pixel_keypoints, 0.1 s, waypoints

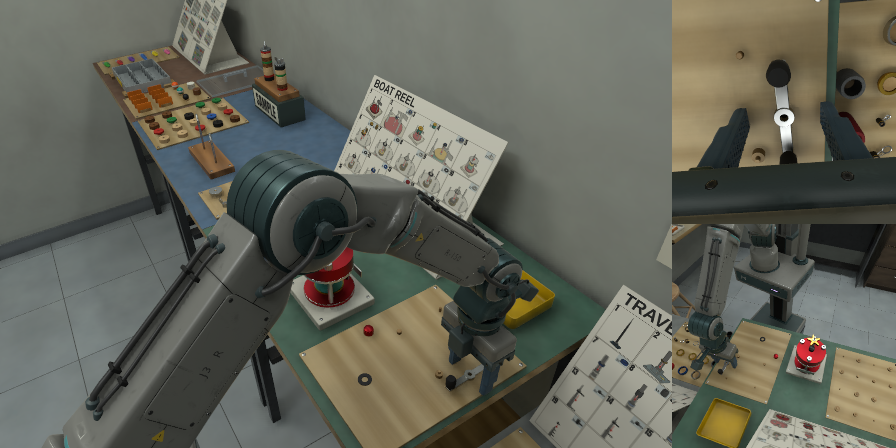R 221 241 847, 4 80 60, 52 49 -70, 61. Camera 731, -5 -79 -61

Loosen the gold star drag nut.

R642637493
